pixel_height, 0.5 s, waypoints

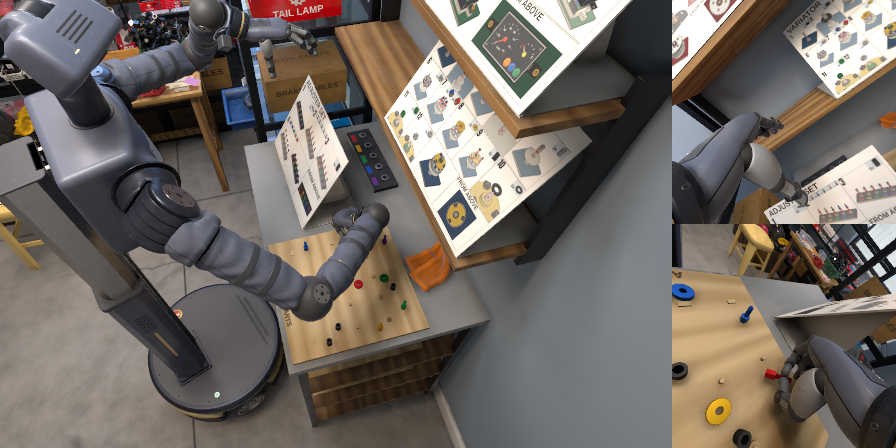R 20 1050 707, 4 100 3, -71 1 71, 0, tips 18 36 106, 19 54 108, 6 44 68, -10 41 60, -22 40 55. L -110 590 918, 40 91 9, -89 41 -21, 96, tips 15 12 123, 21 -106 124, 4 -106 125, -13 -107 122, -28 -104 102. Base. Camera 1082, -1 81 58, 100 1 0

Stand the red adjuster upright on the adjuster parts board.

R346231044563500439500t500503499i501496498m500500497r500501498l500501498 L292062491500500500500 B500500500
